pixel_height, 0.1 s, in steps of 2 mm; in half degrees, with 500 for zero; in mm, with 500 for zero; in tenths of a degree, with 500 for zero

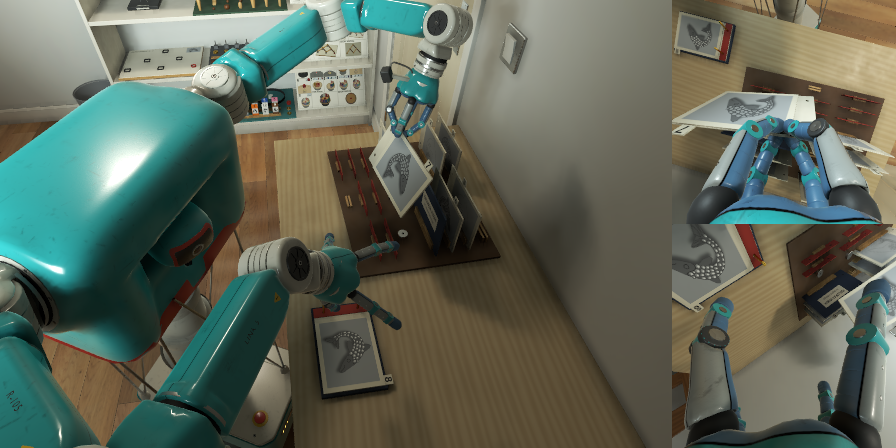R 43 567 400, 55 71 44, 63 -70 34, 126, tips 0 -73 123, 93 0 112, 0 73 123, -96 0 109. L 132 520 738, -33 92 -20, -89 -23 40, 2, tips 0 7 122, 8 0 123, 0 -8 123, -8 0 122. Base. Camera 1549, 0 74 67, 100 0 0

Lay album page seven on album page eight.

R362277491t500500500i503500497m500500500r500500500 L394147512496495509498t500479485i468500471m500533471r530500475 B500500500
